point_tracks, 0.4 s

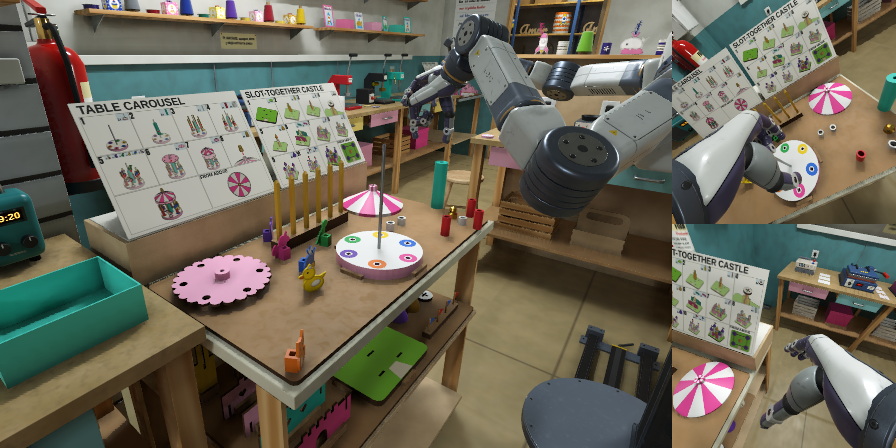R 289 -424 1399, -30 95 0, -78 -24 58, 96, tips 15 -12 123, 21 106 124, 4 106 125, -13 107 122, -28 104 102. L 209 -198 893, 10 86 50, 78 25 -57, 38, tips 15 -10 125, 15 -83 126, 6 -44 74, -10 -40 66, -21 -39 60. Base. Camera 471, 0 -92 -39
0: (428.1, 68.3, 1.398)
1: (433.1, 102.4, 1.365)
2: (403.3, 100.1, 1.432)
3: (0.015, -0.012, 0.123)
4: (0.021, 0.106, 0.124)
5: (0.004, 0.106, 0.125)
6: (-0.013, 0.107, 0.122)
7: (-0.028, 0.104, 0.102)
10: (430.3, 77.8, 0.832)
11: (441.4, 135.5, 0.876)
12: (417.4, 132.4, 0.909)
13: (0.015, -0.010, 0.125)
14: (0.015, -0.083, 0.126)
15: (0.006, -0.044, 0.074)
16: (-0.010, -0.040, 0.066)
17: (-0.021, -0.039, 0.060)
base: (0.000, 0.000, 0.000)

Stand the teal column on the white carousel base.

0: (428.5, 68.2, 1.398)
1: (433.5, 102.3, 1.364)
2: (403.6, 100.0, 1.432)
10: (430.0, 91.2, 0.941)
11: (442.6, 139.5, 0.995)
12: (421.4, 136.5, 1.028)
15: (0.006, -0.044, 0.075)
16: (-0.010, -0.040, 0.065)
